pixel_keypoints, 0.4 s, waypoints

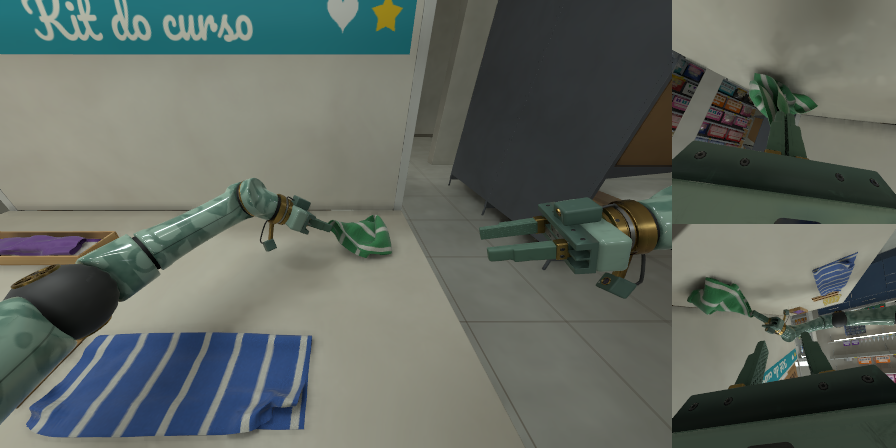R 243 29 352, -88 17 44, -30 50 -81, 47. L -27 7 602, 75 29 59, -50 -33 80, 2. Base. Head 0 32. Camera 1211, 0 -85 -52

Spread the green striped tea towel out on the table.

R761508500649509500660546500 L449458444489485446492485456 B500500500
